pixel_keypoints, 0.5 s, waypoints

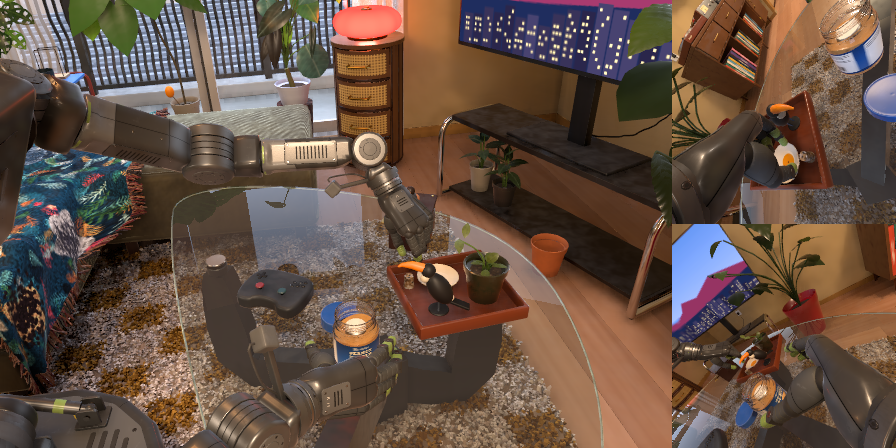R 22 176 759, 8 -19 98, 100 -2 -8, 96, tips 15 -12 123, 21 106 124, 4 106 126, -13 107 122, -29 104 102. L 146 63 1052, 21 79 57, -52 -40 75, 18, tips 15 -24 124, 15 -69 125, 7 -44 68, -10 -41 60, -22 -40 55. Camera 680, -6 -86 -51

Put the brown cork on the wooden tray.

R509743500474681500554681500t500500500i500500500m500500500r500500500l500500500 L547404444550480450564492444t500500500m500500504r500501506l501501503
